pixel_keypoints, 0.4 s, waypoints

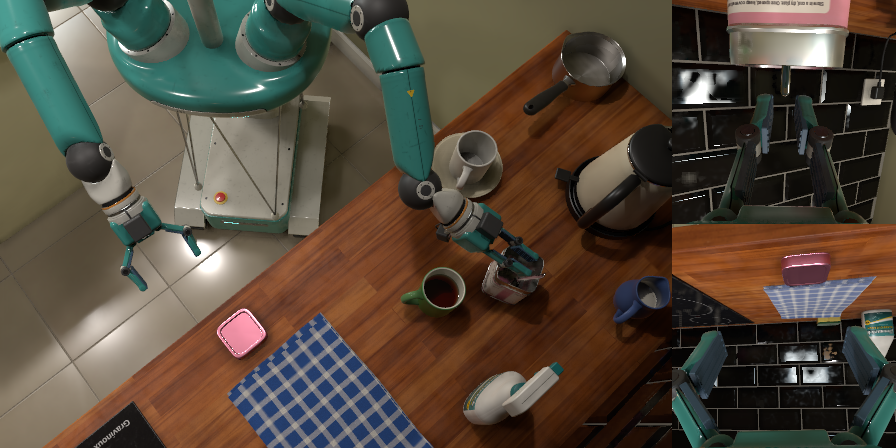R -289 83 1032, 44 80 42, 81 -55 19, 96. L 329 66 1022, 81 54 21, 48 -83 28, 19. Camera 1139, 1 -32 -95

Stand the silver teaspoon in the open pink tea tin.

R297487500 L626456464684489482661551469
